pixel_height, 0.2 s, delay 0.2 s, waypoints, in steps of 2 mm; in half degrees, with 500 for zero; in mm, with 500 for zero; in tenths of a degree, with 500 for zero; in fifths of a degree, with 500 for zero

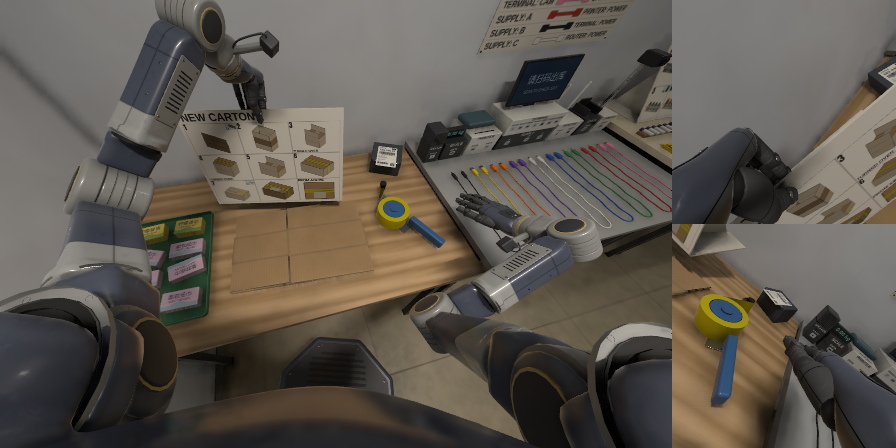R 404 558 354, -5 98 17, -26 -17 95, 28, tips 56 104 74, 27 140 101, 4 153 102, -17 144 97, -40 121 88. L -189 318 543, 1 100 -5, -7 -5 -100, 0, tips 15 -36 124, 21 -47 125, 4 -46 124, -12 -46 122, -27 -49 110. Base. Head 3 56. Camera 1435, 0 83 56, 100 0 0

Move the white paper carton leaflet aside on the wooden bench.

R472229438500499501501t500500500i500503496m500499500r500500500l500501498 L257118546500485501501t504463481i497525486m501513491r500501499l500500500 B500500500 E503497
